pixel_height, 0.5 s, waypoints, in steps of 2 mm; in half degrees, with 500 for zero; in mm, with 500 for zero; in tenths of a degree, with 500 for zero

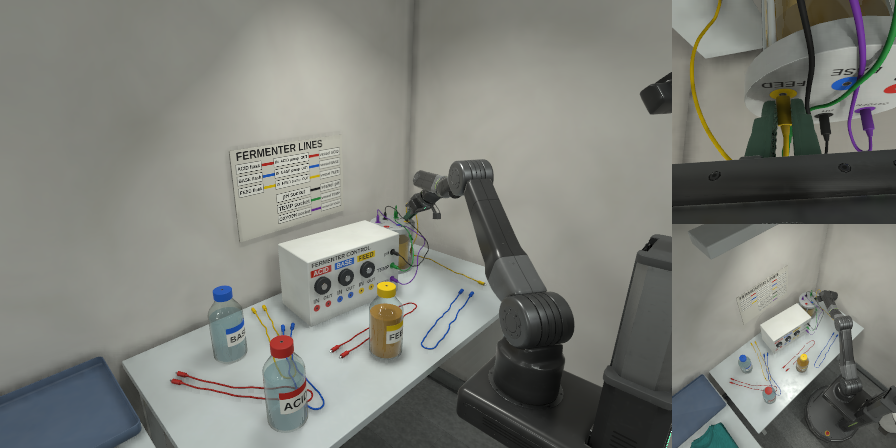R 291 553 1623, -39 73 56, -82 0 -57, 12. Base. Camera 1537, -1 33 94, 100 3 0

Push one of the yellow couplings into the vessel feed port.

R407219485498500499488 B500500500
